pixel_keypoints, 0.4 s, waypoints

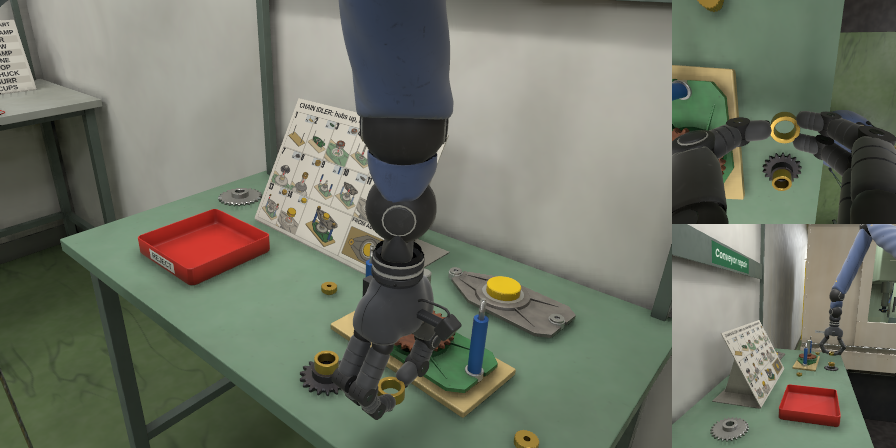R 71 218 716, 0 90 44, -74 30 -60, 26, tips 0 -26 158, 15 23 160, -15 22 160. Base. Camera 562, 0 -90 -44

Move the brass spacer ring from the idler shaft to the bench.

R556679530559778521544796534t500506498i500493497m500495497
